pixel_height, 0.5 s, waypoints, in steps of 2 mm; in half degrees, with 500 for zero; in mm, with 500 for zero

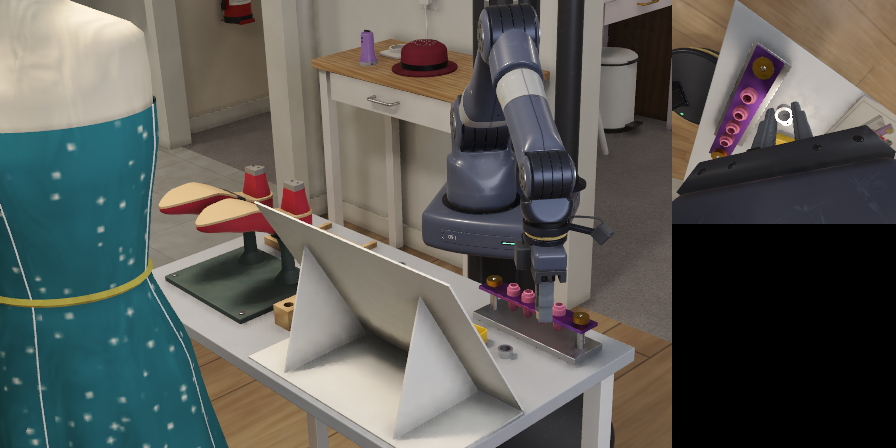R 280 774 1416, 0 100 0, -3 0 -100, 23. Camera 1663, -2 40 92, 100 6 0

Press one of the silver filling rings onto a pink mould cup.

R555286454500590500477
